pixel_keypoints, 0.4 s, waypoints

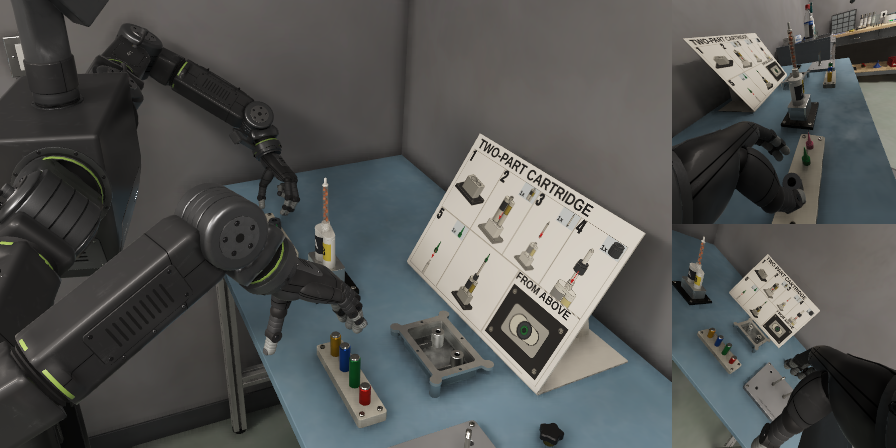R -31 122 765, 1 87 50, 85 -27 46, 81, tips 13 -10 103, 18 89 104, 3 90 105, -11 90 102, -24 88 86. L -136 -37 1462, -22 97 9, -88 -23 40, 44, tips 12 -11 104, 20 -68 105, 6 -68 105, -8 -33 55, -18 -33 50. Camera 772, 0 -87 -50

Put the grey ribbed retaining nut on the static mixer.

R469524500t500500500 L449408508427482507449492509t500500500i500501500m500501500r500500500l500500500
